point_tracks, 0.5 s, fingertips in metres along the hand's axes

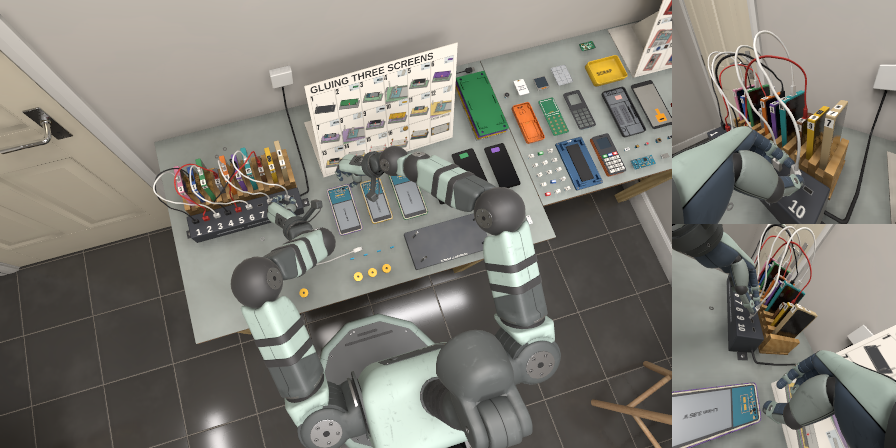R 29 -116 1210, -11 41 91, -85 -51 13, 11, tips 12 23 104, 13 56 105, 5 36 62, -8 34 55. L -134 -68 1194, 13 -49 86, 98 21 -2, 5, tips 12 -26 105, 14 -49 106, 5 -38 53, -9 -37 47. Base. Camera 1253, 2 -26 -96
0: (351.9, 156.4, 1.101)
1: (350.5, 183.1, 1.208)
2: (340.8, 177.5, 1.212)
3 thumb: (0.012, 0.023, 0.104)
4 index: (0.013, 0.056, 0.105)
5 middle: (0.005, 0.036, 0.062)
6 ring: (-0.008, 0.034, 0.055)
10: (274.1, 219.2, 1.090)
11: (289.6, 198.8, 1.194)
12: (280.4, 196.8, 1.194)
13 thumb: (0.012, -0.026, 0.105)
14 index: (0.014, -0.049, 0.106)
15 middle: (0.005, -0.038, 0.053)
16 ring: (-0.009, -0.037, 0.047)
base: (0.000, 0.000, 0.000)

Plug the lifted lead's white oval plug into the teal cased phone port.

0: (351.9, 156.4, 1.101)
1: (350.4, 183.1, 1.208)
2: (340.9, 177.5, 1.212)
5 middle: (0.005, 0.036, 0.063)
10: (286.3, 223.9, 1.110)
11: (291.4, 196.7, 1.205)
12: (284.0, 197.0, 1.205)
13 thumb: (0.014, -0.036, 0.102)
14 index: (0.015, -0.039, 0.102)
15 middle: (0.005, -0.037, 0.053)
16 ring: (-0.009, -0.036, 0.047)
